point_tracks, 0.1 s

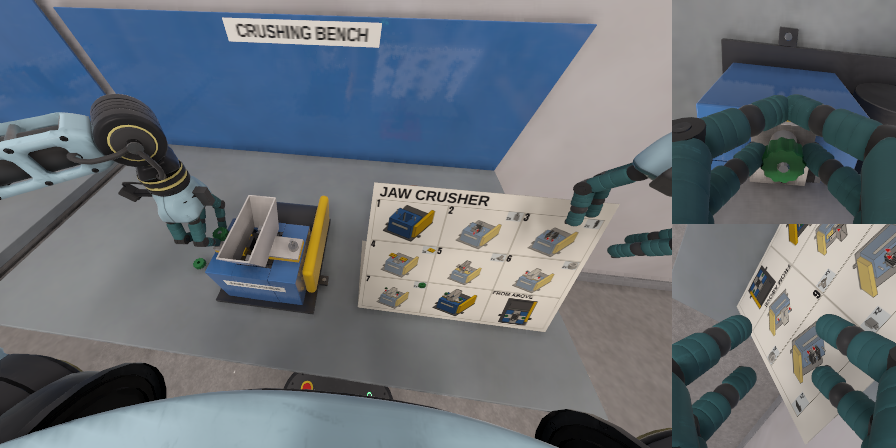R 355 5 293, 1 61 79, -42 -72 55, 36, tips 19 -26 131, 19 26 131, -19 26 131, -19 -26 131. L -256 18 453, 0 60 80, 3 -80 60, 0, tips 19 6 125, 19 -3 124, -19 -18 130, -19 19 130. Camera 550, 0 -61 -80
0: (736.1, 146.1, 0.198)
1: (631.2, 243.4, 0.278)
2: (584.1, 211.8, 0.309)
3: (0.019, -0.026, 0.131)
4: (0.019, 0.026, 0.131)
5: (-0.019, 0.026, 0.131)
6: (-0.019, -0.026, 0.131)
10: (175.1, 189.0, 0.358)
11: (210.4, 228.0, 0.459)
12: (206.7, 236.2, 0.447)
13: (0.019, 0.006, 0.125)
14: (0.019, -0.003, 0.124)
15: (-0.019, -0.018, 0.130)
16: (-0.019, 0.019, 0.130)

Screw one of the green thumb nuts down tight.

0: (737.5, 146.7, 0.198)
1: (632.1, 243.9, 0.277)
2: (584.7, 212.1, 0.309)
3: (0.019, -0.026, 0.132)
10: (175.8, 186.9, 0.359)
11: (212.2, 226.5, 0.460)
12: (206.9, 234.4, 0.448)
13: (0.019, -0.010, 0.114)
14: (0.019, 0.023, 0.104)
15: (-0.019, 0.026, 0.098)
16: (-0.019, -0.025, 0.098)
